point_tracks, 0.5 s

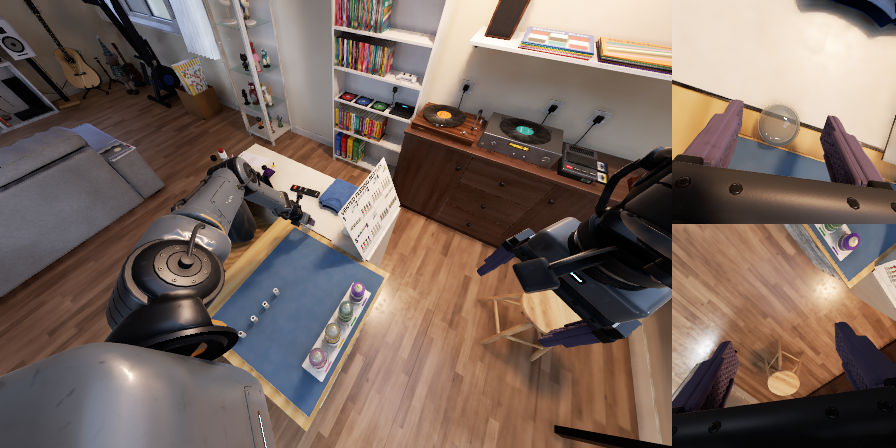R 253 104 309, 0 58 81, -42 -74 53, 94. L -153 -18 1117, 19 19 96, 92 32 -25, 76. Base. Camera 1736, 0 -58 -81
0: (602.1, 258.5, 0.212)
1: (557.1, 339.8, 0.279)
2: (485.9, 263.7, 0.340)
10: (295.6, 213.9, 1.001)
11: (313.0, 222.5, 1.105)
12: (296.0, 216.5, 1.129)
base: (0.000, 0.000, 0.000)

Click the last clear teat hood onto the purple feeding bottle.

0: (602.1, 258.6, 0.212)
1: (557.2, 339.9, 0.279)
2: (486.0, 263.8, 0.340)
10: (296.9, 218.2, 1.030)
11: (313.6, 227.0, 1.132)
12: (297.0, 221.1, 1.157)
